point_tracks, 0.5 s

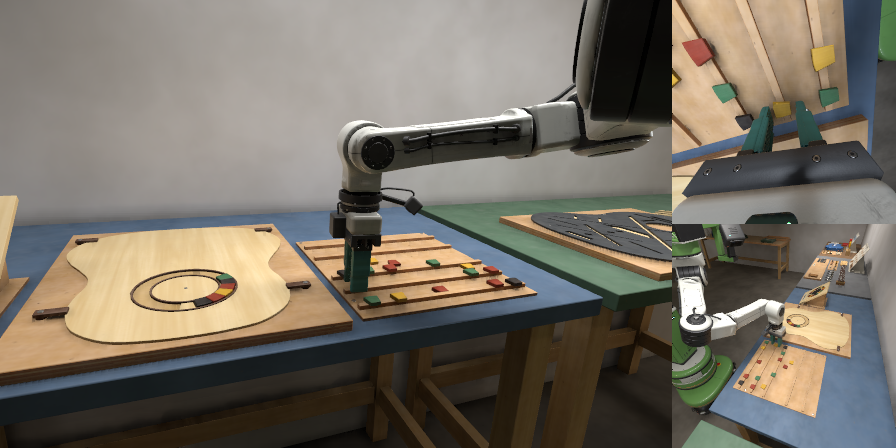R 33 94 717, -4 96 27, 21 27 -94, 34. Base. Camera 295, 4 -96 -27
0: (358.5, 209.4, 0.685)
1: (350.7, 272.3, 0.742)
2: (358.8, 284.7, 0.692)
base: (0.000, 0.000, 0.000)

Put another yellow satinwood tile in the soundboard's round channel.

0: (358.5, 209.4, 0.685)
1: (352.2, 274.6, 0.733)
2: (357.1, 282.1, 0.702)
